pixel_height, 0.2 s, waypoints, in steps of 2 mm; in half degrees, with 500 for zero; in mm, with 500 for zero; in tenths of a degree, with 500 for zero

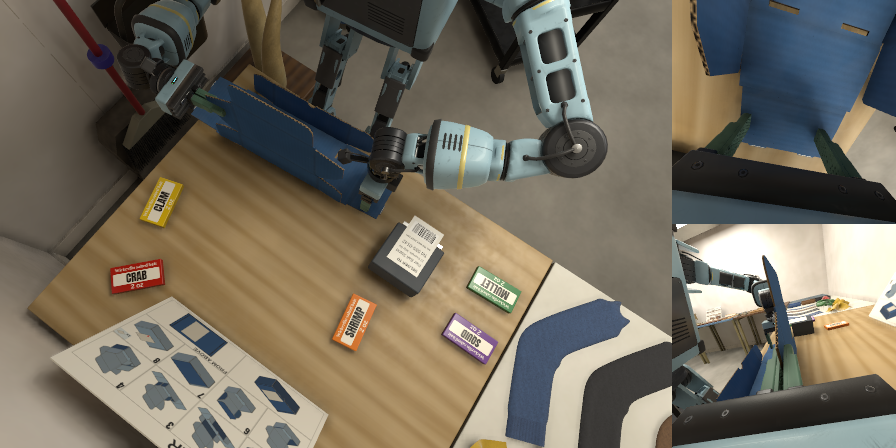R -206 810 487, 89 -1 -46, -46 1 -89, 2. L 134 951 363, 0 100 0, 49 0 87, 88. Base. Camera 1766, 4 96 28, 100 -4 0

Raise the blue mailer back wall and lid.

R216114477510503496498 L374190404500498500500 B500500500
